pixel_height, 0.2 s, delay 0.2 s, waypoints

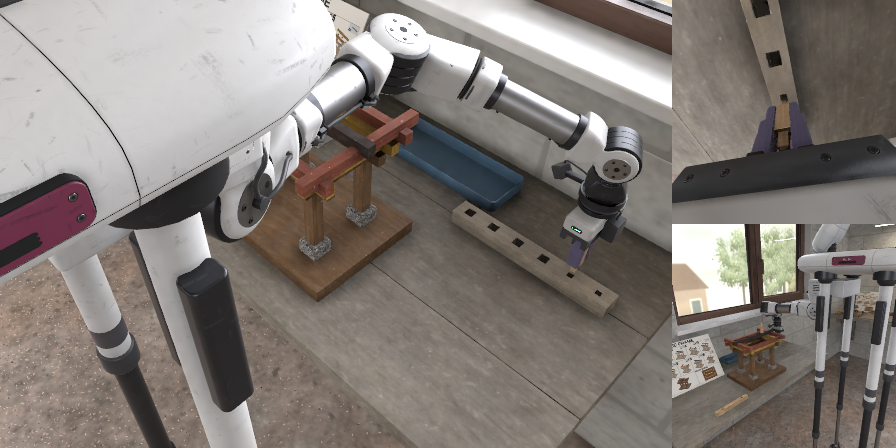R 406 844 744, 0 100 0, 72 0 69, 15. Base. Camera 925, -1 72 70, 100 1 0

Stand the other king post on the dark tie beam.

R553235101500500500485 B500500500
